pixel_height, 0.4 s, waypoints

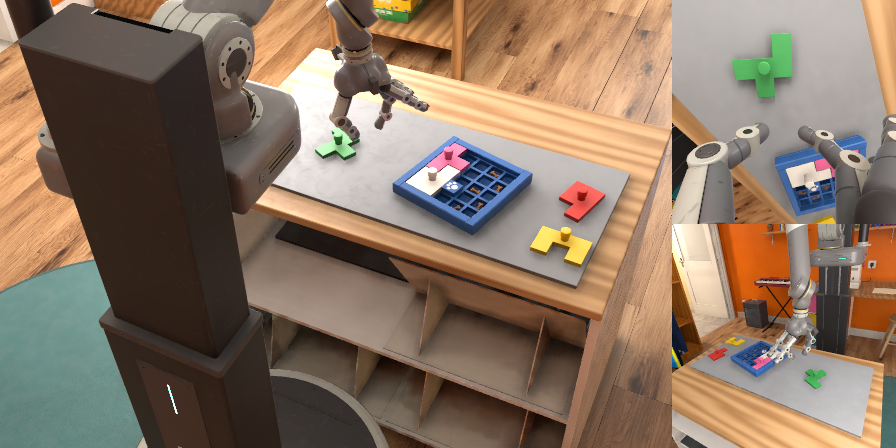R -1 1063 1426, 6 100 3, 88 -7 47, 38, tips 0 -32 176, 30 124 157, 0 29 178, -30 125 157. Camera 1170, -4 69 73, 100 6 0

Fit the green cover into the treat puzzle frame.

R338118093500492500501t500499500i500500500m500500500r500499500
